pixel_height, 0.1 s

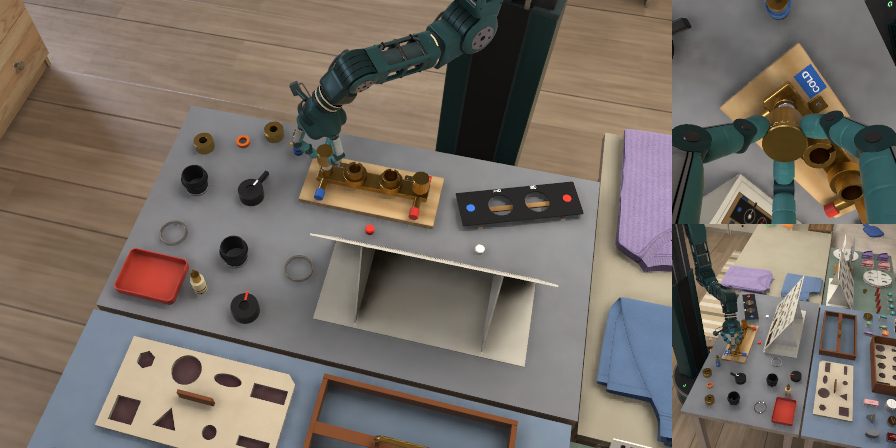R -66 1216 933, 0 100 0, 99 0 12, 30, tips 0 -22 152, 20 12 152, -20 12 152. Base. Camera 1321, -3 85 53, 100 3 0

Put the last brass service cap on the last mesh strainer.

R324152100500500500485t500511496i486490493m514490493
